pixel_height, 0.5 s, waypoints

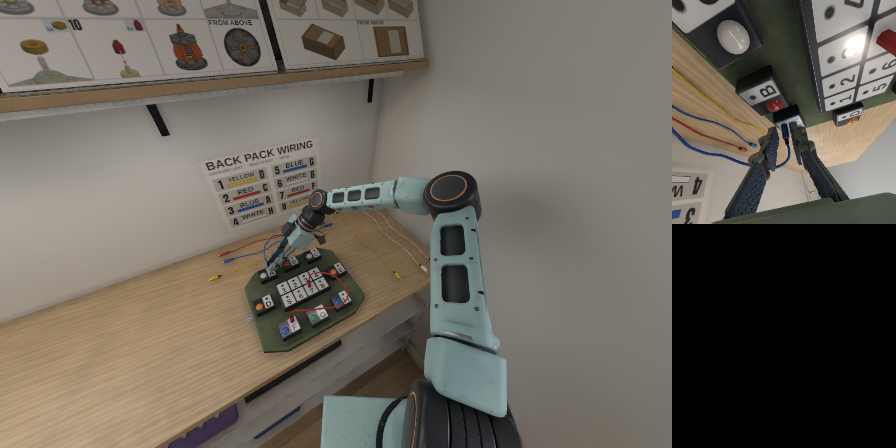R -213 610 481, -63 75 -21, 34 2 -94, 21. Head 2 42. Camera 683, 0 67 74, 100 0 0

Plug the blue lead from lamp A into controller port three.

R287238146513487459500 E500499
